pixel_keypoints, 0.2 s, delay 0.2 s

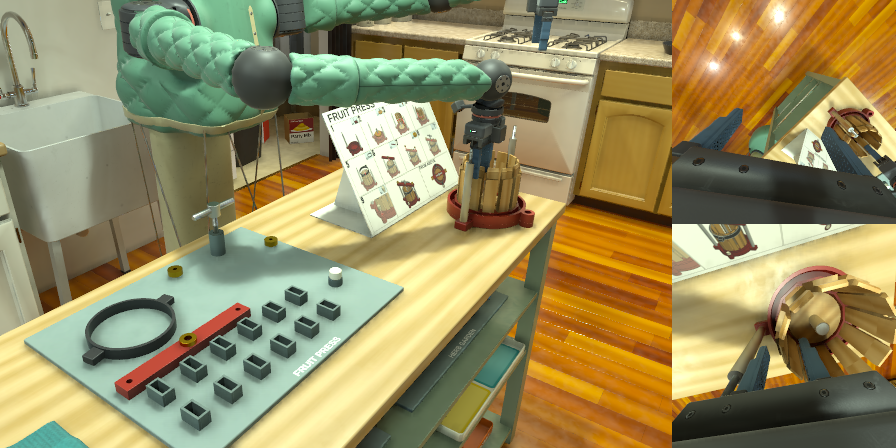R 334 -125 1319, -1 89 45, 64 -34 69, 42. L 554 -495 1543, 0 89 45, -16 45 -88, 110. Base. Camera 615, 0 -89 -45

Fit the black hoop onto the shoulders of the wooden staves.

R649334495636416495648405495 L708158500705234500697222500
